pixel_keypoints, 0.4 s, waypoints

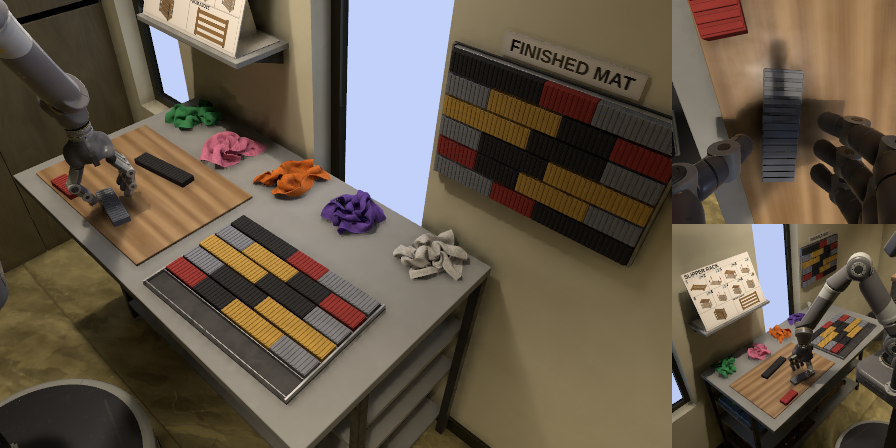R -588 -86 1422, 7 71 70, 82 -44 37, 60, tips 0 -43 176, 30 41 178, 0 40 178, -30 40 178. Base. Camera 955, 1 -75 -66

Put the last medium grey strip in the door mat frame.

R259408513264471515287455510t500512500i500488500m500488500r500488500 B500500500
